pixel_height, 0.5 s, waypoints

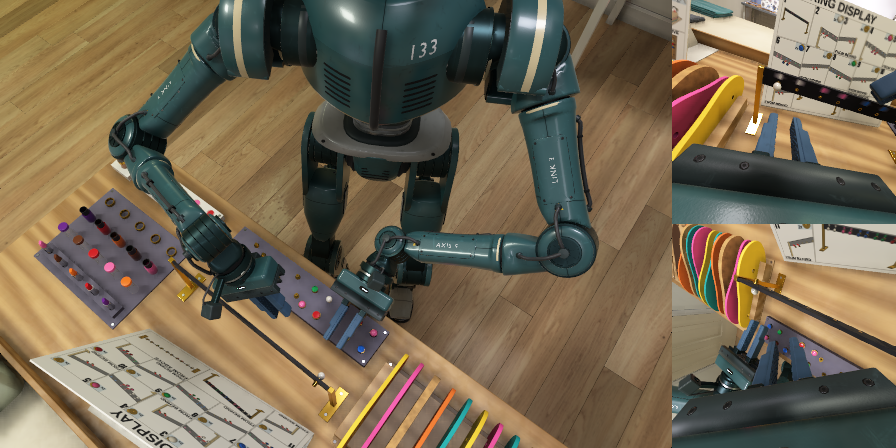R -126 862 300, 44 86 -27, -88 47 3, 17. L -25 929 267, -55 36 -76, -82 -4 57, 19. Base. Camera 1037, -2 88 48, 100 3 0

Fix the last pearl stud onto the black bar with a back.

R277272099442476514500 L331301077568490459500 B500500500
